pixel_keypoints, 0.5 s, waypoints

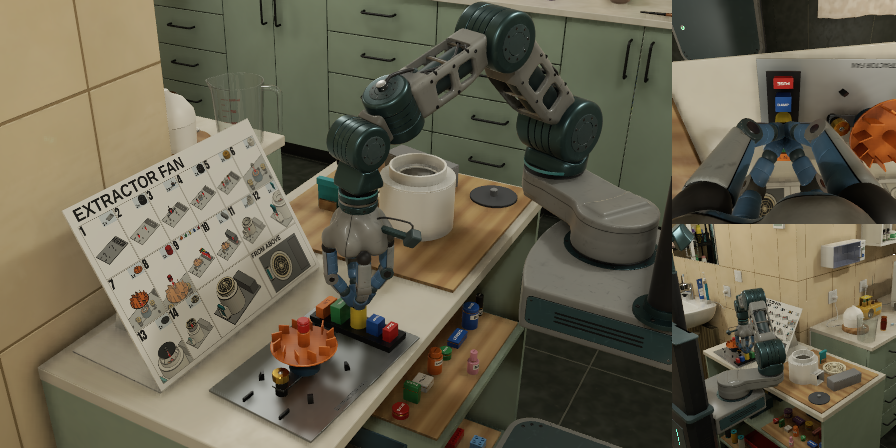R 35 113 1314, 1 88 48, -99 9 -14, 0, tips 0 -9 158, 10 0 159, 0 9 159, -10 0 158. Base. Camera 797, -1 -88 -47

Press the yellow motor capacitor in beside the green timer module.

R521511502527608503515609503t500516491i474500483m500475484r524500485 B500500500
